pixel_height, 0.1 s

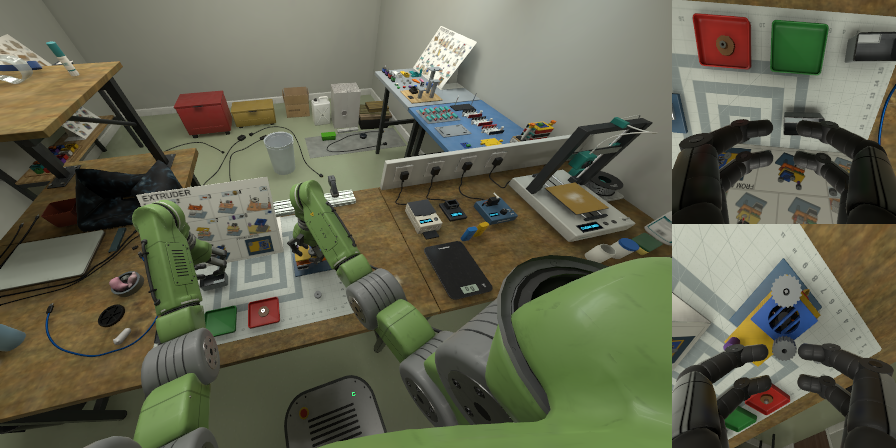R -92 678 414, -7 99 -12, 87 0 -49, 28, tips 19 -23 130, 18 22 131, -18 22 131, -18 -22 130. L -388 648 337, 3 100 1, -96 4 -27, 22, tips 18 19 131, 18 -19 131, -18 -19 131, -18 19 131. Base. Camera 789, 0 78 63, 100 0 0

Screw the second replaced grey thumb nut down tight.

R310255110500438500500t500500500i500500500m500500500r500500499 L210270141500500500499i500500500m500500500r500500500 B500500500
